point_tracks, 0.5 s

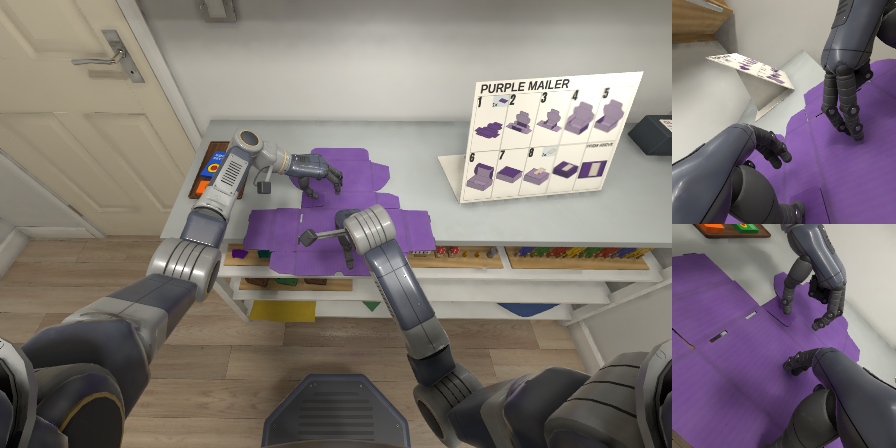R 23 47 692, 1 60 80, -16 -79 60, 96, tips 15 -12 123, 24 105 124, 6 107 125, -10 41 66, -21 39 59. L -28 -87 768, 33 50 80, -93 29 21, 46, tips 15 -17 124, 24 -77 125, 6 -78 125, -10 -40 66, -22 -39 60. Base. Head 0 55. Camera 1415, 0 -57 -82
0: (345.4, 211.1, 0.597)
1: (348.9, 262.9, 0.658)
2: (340.3, 223.7, 0.727)
3: (0.015, -0.012, 0.123)
4: (0.024, 0.105, 0.124)
5: (0.006, 0.107, 0.125)
6: (-0.010, 0.041, 0.066)
7: (-0.021, 0.039, 0.059)
10: (306.1, 161.1, 0.672)
11: (313.4, 194.6, 0.775)
12: (335.9, 187.0, 0.761)
13: (0.015, -0.017, 0.124)
14: (0.024, -0.077, 0.125)
15: (0.006, -0.078, 0.125)
16: (-0.010, -0.040, 0.066)
17: (-0.022, -0.039, 0.060)
base: (0.000, 0.000, 0.000)
head: (0.001, 0.962)

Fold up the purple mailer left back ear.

0: (350.3, 207.4, 0.591)
1: (352.7, 256.9, 0.657)
2: (345.0, 223.9, 0.716)
3: (0.015, 0.000, 0.124)
4: (0.024, 0.088, 0.125)
5: (0.006, 0.094, 0.125)
10: (300.2, 156.2, 0.660)
11: (303.9, 192.7, 0.766)
12: (336.5, 181.6, 0.745)
13: (0.016, 0.003, 0.124)
14: (0.024, -0.094, 0.125)
15: (0.006, -0.094, 0.125)
16: (-0.010, -0.040, 0.065)
